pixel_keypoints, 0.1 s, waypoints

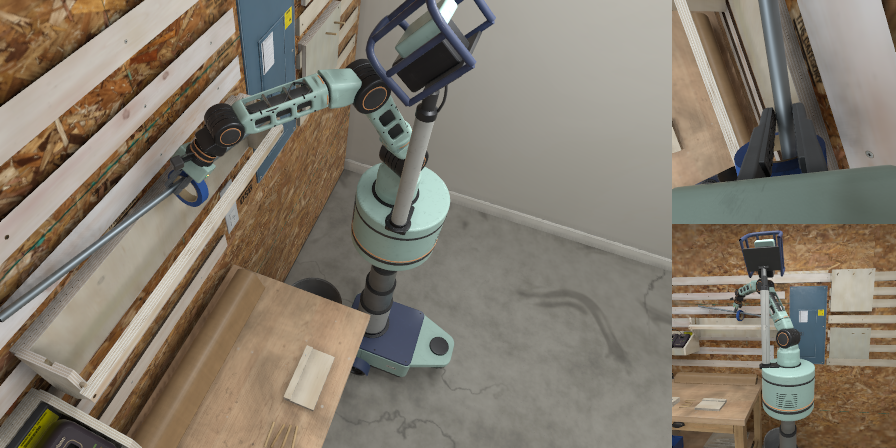R -412 -81 1156, -68 63 38, -72 -68 -14, 18. Camera 1642, 5 -61 -79

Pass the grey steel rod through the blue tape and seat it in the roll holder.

R360402503337456502330448504
